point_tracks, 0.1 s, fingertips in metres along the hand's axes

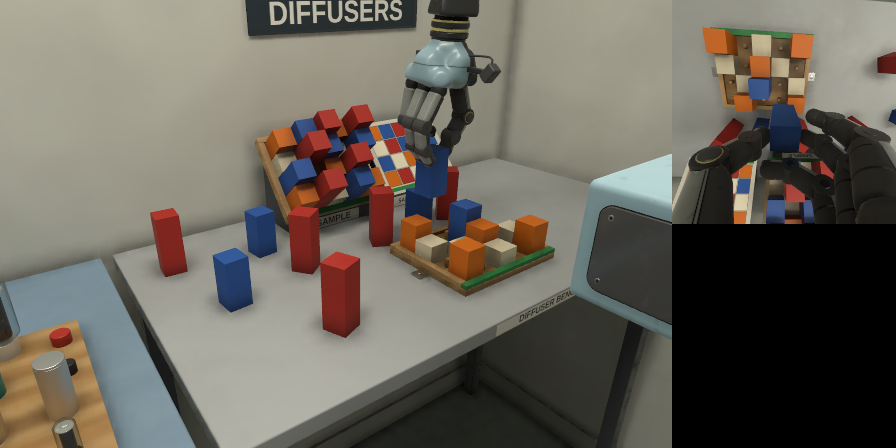R 170 -136 858, -5 90 44, -83 21 -51, 35, tips 0 -29 176, 30 37 178, 0 29 179, -30 -17 149. Base. Camera 1286, -2 -92 -40
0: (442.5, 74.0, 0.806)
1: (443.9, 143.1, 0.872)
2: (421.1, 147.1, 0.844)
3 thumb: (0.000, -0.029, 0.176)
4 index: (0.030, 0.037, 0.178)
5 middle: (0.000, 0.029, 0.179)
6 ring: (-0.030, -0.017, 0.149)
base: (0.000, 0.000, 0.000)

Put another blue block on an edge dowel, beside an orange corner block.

0: (445.0, 77.4, 0.812)
1: (444.0, 146.1, 0.875)
2: (427.4, 149.3, 0.855)
3 thumb: (0.000, -0.018, 0.172)
4 index: (0.030, 0.036, 0.178)
5 middle: (0.000, 0.015, 0.175)
6 ring: (-0.030, -0.018, 0.149)
